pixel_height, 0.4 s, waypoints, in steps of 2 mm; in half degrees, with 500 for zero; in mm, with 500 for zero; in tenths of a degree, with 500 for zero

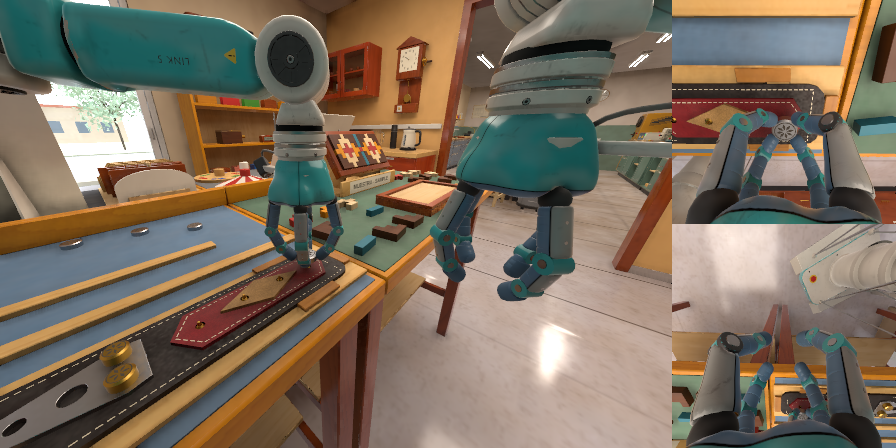R 138 116 175, 0 100 0, -100 0 -8, 40, tips 0 -27 123, 27 0 123, 0 27 123, -27 0 123. L -42 155 274, -1 100 0, -5 0 100, 25, tips 0 20 123, 19 0 123, 0 -18 124, -20 0 123. Base. Camera 1059, 0 38 92, 100 0 0

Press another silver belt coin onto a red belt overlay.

R485266471500500500501t500500501i500500500m500501500r500500500 L306254449500500500485t500497499i497500499m500504498r504500499 B500500500
